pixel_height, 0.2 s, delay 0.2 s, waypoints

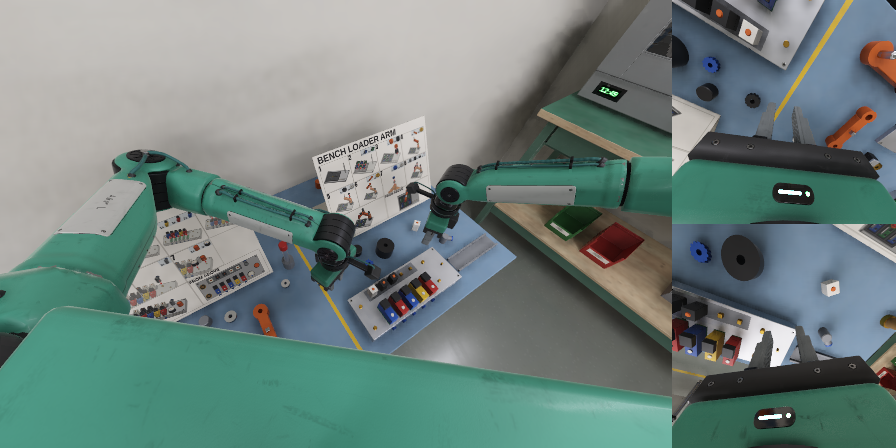R 271 606 400, 0 100 -1, 45 1 89, 34. L -5 602 256, 0 100 0, -62 0 -79, 25. Base. Camera 712, 0 81 59, 100 0 0

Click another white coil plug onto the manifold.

R420215083501488499500 L333280111499499500500 B500500500
